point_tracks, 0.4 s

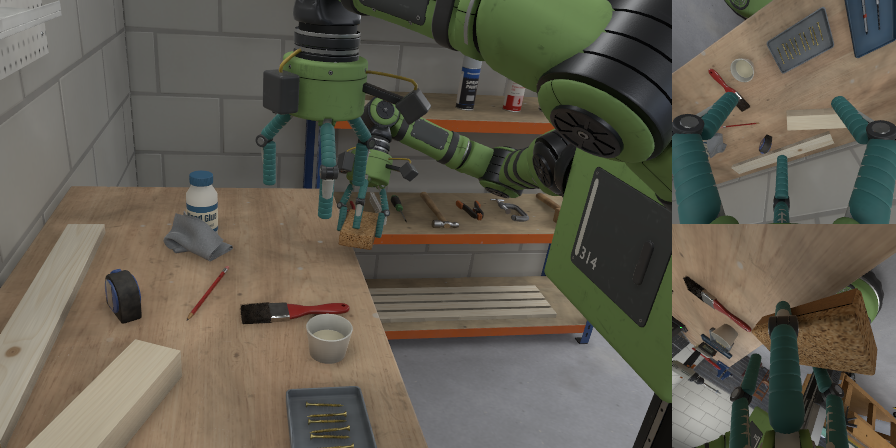R 43 8 1089, -19 97 -15, 12 18 98, 71. L -20 -31 618, -7 90 43, 15 43 -89, 102. Camera 538, 7 -90 -43
0: (368.7, 166.7, 1.107)
1: (355.5, 222.9, 1.044)
2: (359.5, 231.0, 1.133)
10: (323.4, 81.9, 0.567)
11: (324.0, 217.9, 0.564)
12: (310.0, 173.7, 0.673)

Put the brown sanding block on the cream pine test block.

0: (347.4, 175.9, 1.018)
1: (329.5, 238.9, 0.975)
2: (335.2, 243.7, 1.024)
10: (322.7, 82.6, 0.567)
11: (323.2, 218.6, 0.564)
12: (309.4, 174.3, 0.672)
